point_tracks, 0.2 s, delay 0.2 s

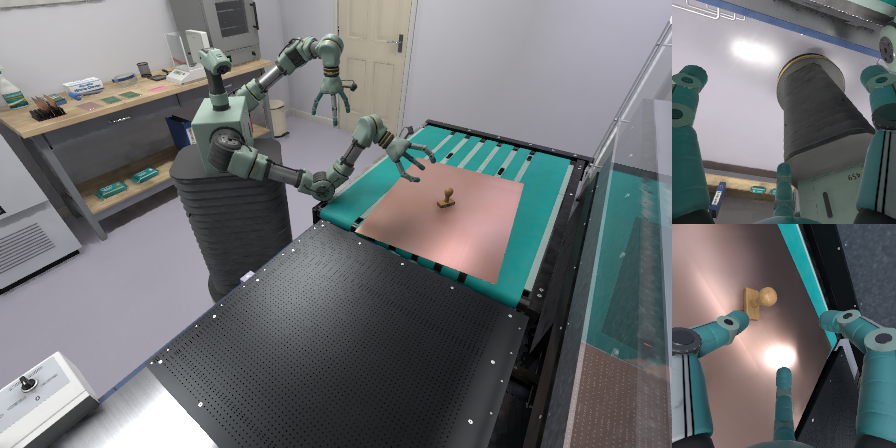R 307 -195 1116, 80 59 7, -13 29 -95, 75, tips 0 -45 147, 39 23 147, -40 23 147. L -15 -443 1282, 1 77 64, 15 63 -76, 142, tips 0 82 147, 71 -41 147, -71 -41 147. Camera 717, -1 -77 -64
0: (395.3, 146.9, 1.107)
1: (420.5, 166.1, 1.161)
2: (424.1, 169.3, 1.071)
3: (0.000, -0.045, 0.147)
4: (0.039, 0.023, 0.147)
5: (-0.040, 0.023, 0.147)
10: (330.7, 82.4, 1.205)
11: (334.2, 121.4, 1.220)
12: (328.7, 106.5, 1.343)
13: (0.000, 0.082, 0.147)
14: (0.071, -0.041, 0.147)
15: (-0.071, -0.041, 0.147)

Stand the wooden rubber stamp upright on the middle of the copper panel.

0: (385.1, 138.9, 1.085)
1: (411.0, 159.0, 1.139)
2: (413.9, 161.7, 1.049)
4: (0.040, 0.022, 0.147)
5: (-0.039, 0.023, 0.147)
10: (330.8, 82.5, 1.205)
11: (334.3, 121.4, 1.220)
12: (328.8, 106.6, 1.343)
